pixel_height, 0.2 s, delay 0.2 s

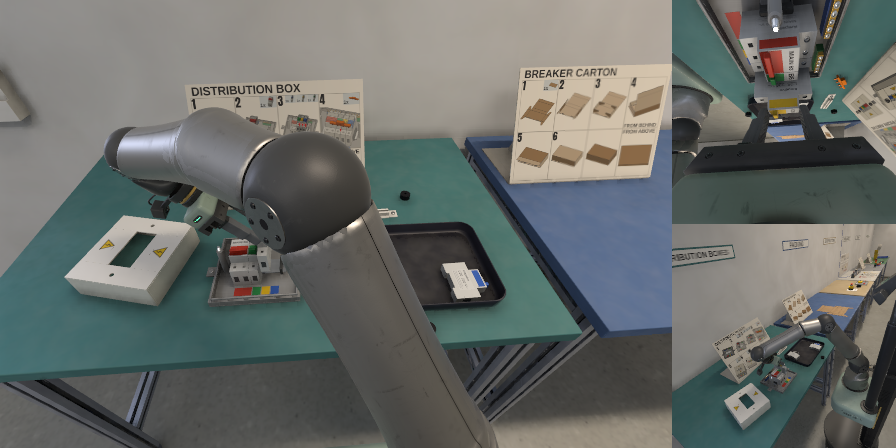R -149 419 425, 67 74 5, -8 0 100, 44. Base. Camera 547, 0 69 72, 100 0 0

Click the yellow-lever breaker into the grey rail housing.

R255229123500500500490
